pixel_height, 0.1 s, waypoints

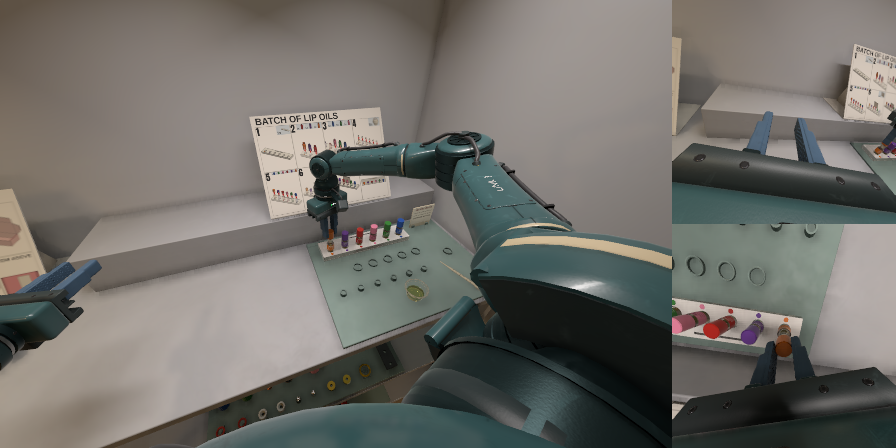R -19 433 521, 4 100 -4, -75 0 -66, 21. L -435 292 251, -12 14 98, 99 0 13, 32. Base. Head -37 38. Camera 536, 0 61 79, 100 0 0

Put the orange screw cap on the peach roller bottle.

R329235087499500500490 L076269245500499499500 B500500500 E501500
